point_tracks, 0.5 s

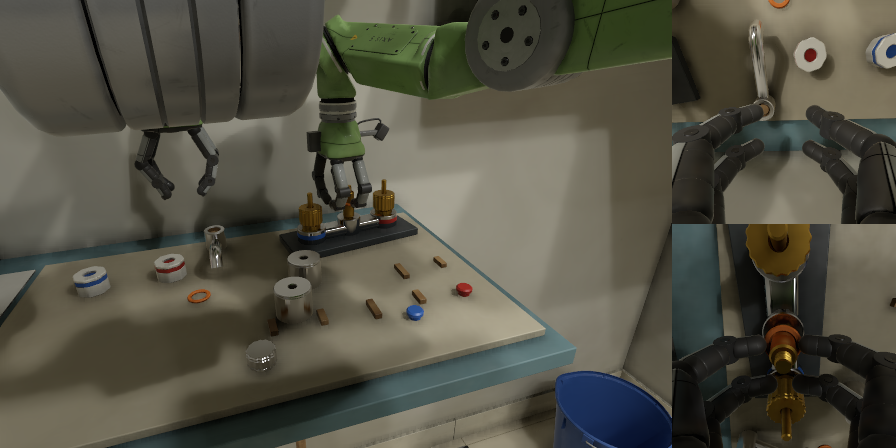R 8 -31 707, 3 92 40, 41 36 -84, 25, tips 19 -21 132, 18 20 131, -18 14 129, -18 -14 129. L -242 -62 647, 3 91 41, -97 12 -21, 37, tips 19 27 146, 18 -26 146, -18 -27 147, -18 26 146. Base. Camera 336, -3 -91 -41
0: (337.5, 136.7, 0.659)
1: (334.2, 201.3, 0.726)
2: (344.8, 209.4, 0.688)
3: (0.019, -0.021, 0.132)
4: (0.018, 0.020, 0.131)
5: (-0.018, 0.014, 0.129)
6: (-0.018, -0.014, 0.129)
10: (169.3, 107.5, 0.598)
11: (165.1, 186.4, 0.641)
12: (202.3, 182.7, 0.653)
13: (0.019, 0.027, 0.146)
14: (0.018, -0.026, 0.146)
15: (-0.018, -0.027, 0.147)
16: (-0.018, 0.026, 0.146)
base: (0.000, 0.000, 0.000)

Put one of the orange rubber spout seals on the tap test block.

0: (337.8, 149.6, 0.668)
1: (335.9, 213.4, 0.729)
2: (343.0, 219.3, 0.703)
3: (0.019, -0.018, 0.130)
4: (0.019, 0.016, 0.129)
10: (169.4, 107.6, 0.598)
11: (165.2, 186.4, 0.641)
12: (202.4, 182.7, 0.653)
14: (0.018, -0.027, 0.146)
16: (-0.018, 0.027, 0.146)
